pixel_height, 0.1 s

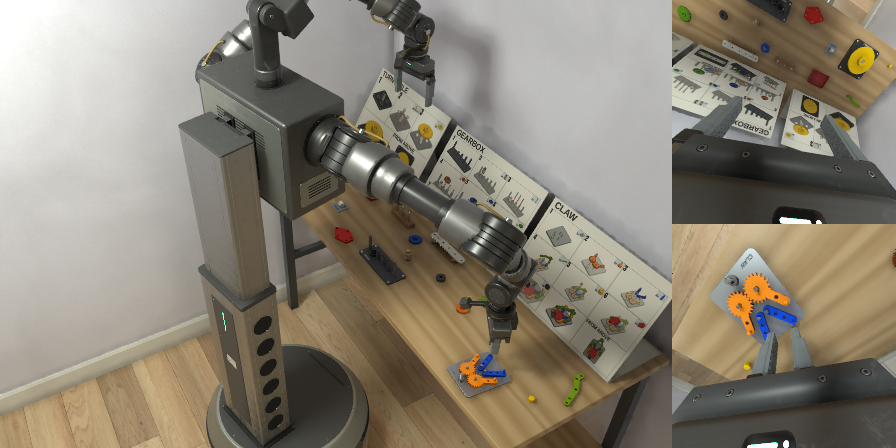R 374 1371 1152, 0 100 0, 7 0 100, 20. L 202 989 1768, 0 100 0, -66 0 75, 110. Base. Camera 1449, -1 64 77, 100 2 0

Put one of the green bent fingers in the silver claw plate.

R481326093500499500500 L412094460 B500500500
